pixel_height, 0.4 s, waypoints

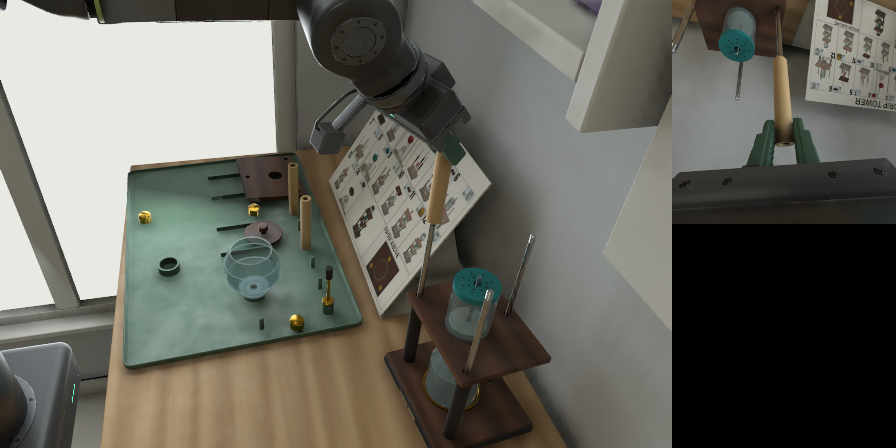R 135 331 557, 54 76 36, -56 0 83, 20. Base. Camera 734, 2 62 78, 100 -3 0

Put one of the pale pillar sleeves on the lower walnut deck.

R434200329500500500480 B500500500
